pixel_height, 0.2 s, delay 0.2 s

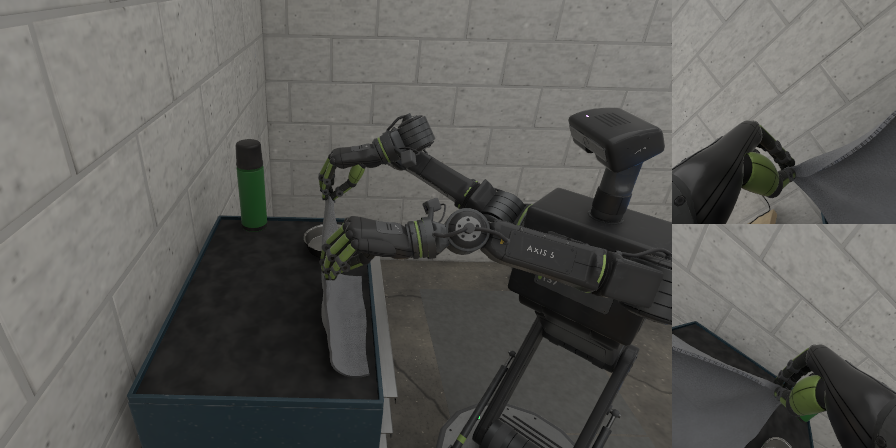R -3 424 878, -41 91 -1, -91 -41 0, 0, tips 16 42 123, 22 56 126, 5 52 126, -13 47 122, -27 49 109. L -1 422 607, -66 75 1, 75 66 0, 0, tips 16 -35 124, 22 -49 125, 8 -49 126, -13 -47 122, -28 -49 109. Camera 673, 1 49 87, 100 -2 0

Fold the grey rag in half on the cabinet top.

R311214197500500500500t503530484i497478490m500488494r500501500l499500500 L305288199501500517500t504465484i497521490m497511494r500500500l500500500
